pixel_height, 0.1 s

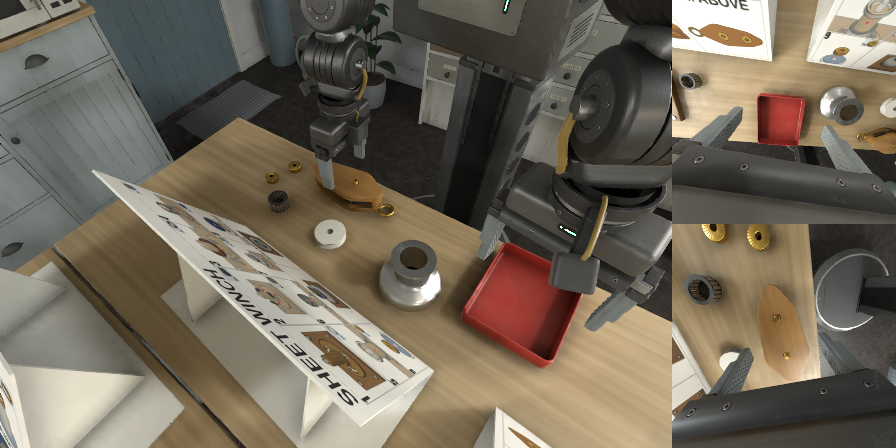R -21 473 523, 0 100 0, 59 0 80, 90. L 186 353 197, 0 100 0, -68 0 73, 110. Base. Camera 546, -6 78 63, 100 8 0

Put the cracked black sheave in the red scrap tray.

R347169068500500500500 L538279192 B500500500
